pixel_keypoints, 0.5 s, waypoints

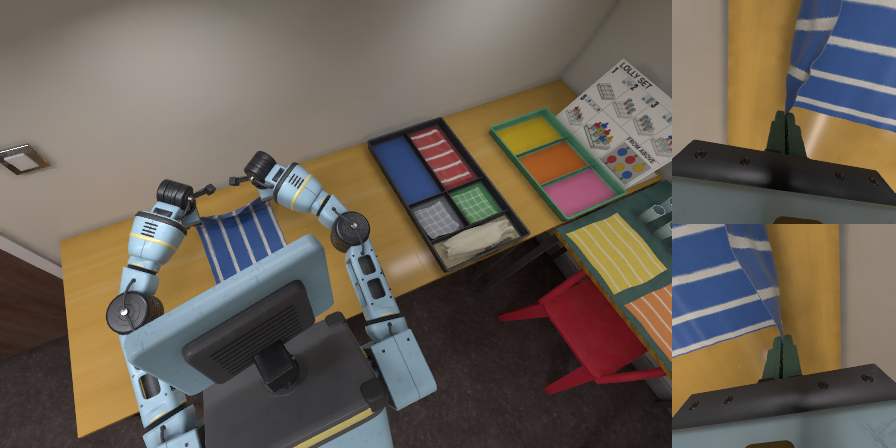R -237 -100 1168, -13 28 95, -38 -90 21, 1. L -452 -20 1116, -13 28 95, 39 90 -21, 2. Base. Camera 1943, 4 -46 -89

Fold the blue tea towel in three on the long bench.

R427439501430463502429458500 L350477500362498501361493499 B500500500
